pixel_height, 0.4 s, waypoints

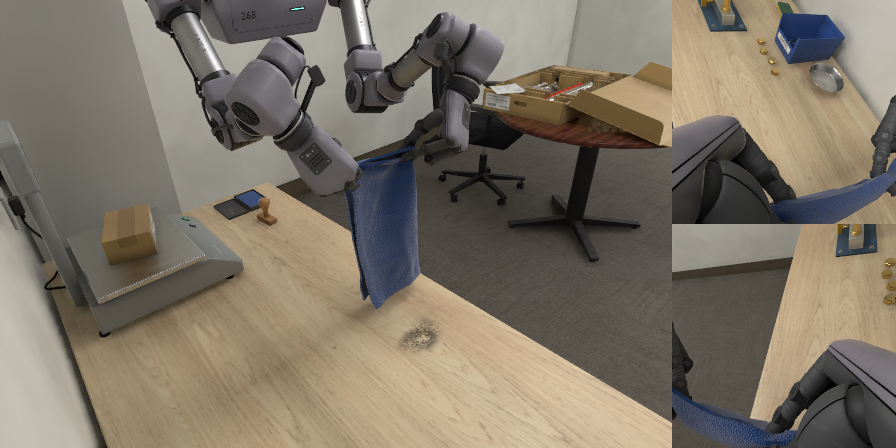R 9 324 709, 31 62 72, 55 50 -67, 1, tips 15 29 124, 20 46 124, 5 45 63, -12 43 56, -28 40 50. L 110 323 771, -80 60 6, -31 -50 81, 1, tips 14 -28 125, 20 -45 124, 5 -45 63, -12 -43 56, -28 -40 51. Base. Camera 649, -4 51 86, 100 7 0

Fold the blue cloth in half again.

R355178320499500500499t501511496i499491496m500500500r500500500l500500500 L409160321499500499499t502485496i499510495m500500500r500500500l500500500 B500500500
